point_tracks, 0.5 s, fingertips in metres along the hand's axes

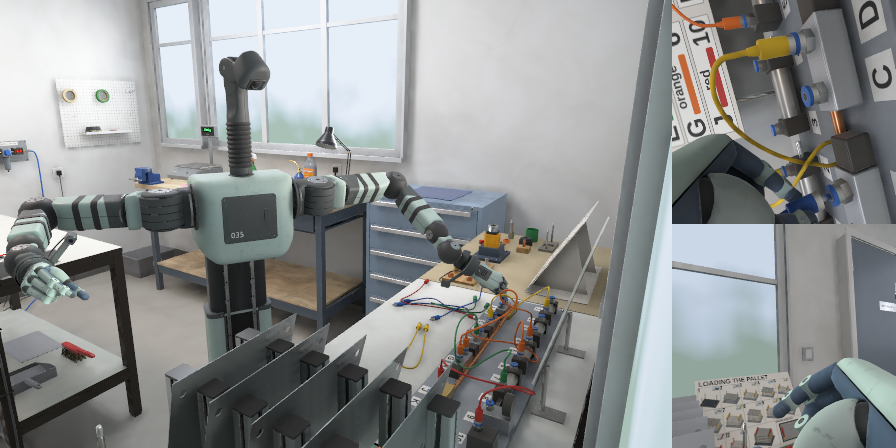R -449 121 804, 89 45 -11, -1 -23 -97, 17, tips 12 19 104, 13 60 105, 6 36 62, -8 34 55. L 493 209 1385, 66 55 51, -49 -19 85, 3, tips 14 -27 105, 13 -48 106, 5 -38 53, -8 -36 46. Base. Camera 632, -1 -97 -25
0: (18.3, 261.4, 0.817)
1: (80.7, 293.9, 0.822)
2: (69.0, 292.2, 0.786)
3 thumb: (0.012, 0.019, 0.104)
4 index: (0.013, 0.060, 0.105)
5 middle: (0.006, 0.036, 0.062)
6 ring: (-0.008, 0.034, 0.055)
10: (480.7, 273.3, 1.324)
11: (497.9, 292.0, 1.395)
12: (504.2, 294.5, 1.375)
13 thumb: (0.014, -0.027, 0.105)
14 index: (0.013, -0.048, 0.106)
15 middle: (0.005, -0.038, 0.053)
16 ring: (-0.008, -0.036, 0.046)
base: (0.000, 0.000, 0.000)

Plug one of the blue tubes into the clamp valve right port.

0: (17.9, 261.5, 0.817)
1: (80.3, 294.0, 0.822)
2: (68.6, 292.3, 0.786)
4 index: (0.012, 0.059, 0.105)
5 middle: (0.006, 0.036, 0.061)
10: (479.3, 275.5, 1.330)
11: (497.6, 294.6, 1.397)
12: (502.9, 296.6, 1.380)
13 thumb: (0.016, -0.041, 0.101)
14 index: (0.016, -0.035, 0.102)
15 middle: (0.005, -0.037, 0.053)
16 ring: (-0.008, -0.036, 0.047)
